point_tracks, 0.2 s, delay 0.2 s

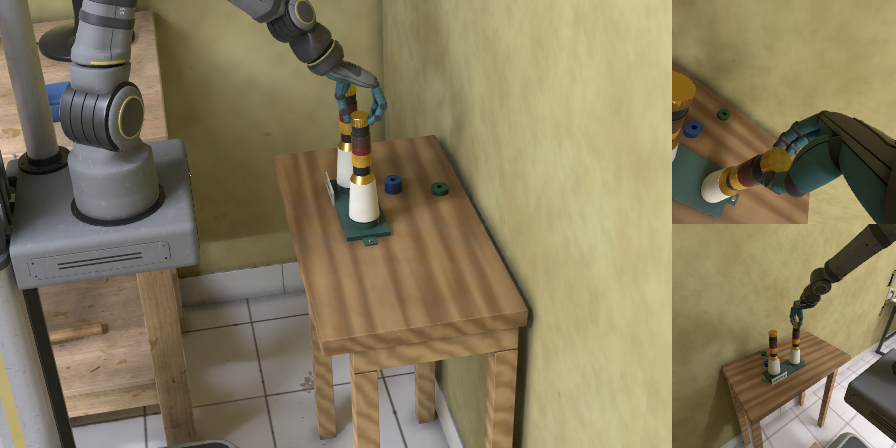R 40 -183 1901, 4 83 56, 100 -3 -2, 25, tips 13 20 105, 20 58 105, 5 58 105. Base. Camera 1129, -5 -83 -55
0: (357.0, 51.2, 1.834)
1: (345.4, 116.0, 1.901)
2: (372.0, 115.3, 1.900)
3: (0.013, 0.020, 0.105)
4: (0.020, 0.058, 0.105)
5: (0.005, 0.058, 0.105)
base: (0.000, 0.000, 0.000)

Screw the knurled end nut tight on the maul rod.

0: (357.1, 51.0, 1.834)
1: (353.6, 112.5, 1.911)
2: (364.7, 118.8, 1.890)
3: (0.015, 0.035, 0.102)
4: (0.019, 0.051, 0.104)
5: (0.005, 0.052, 0.103)
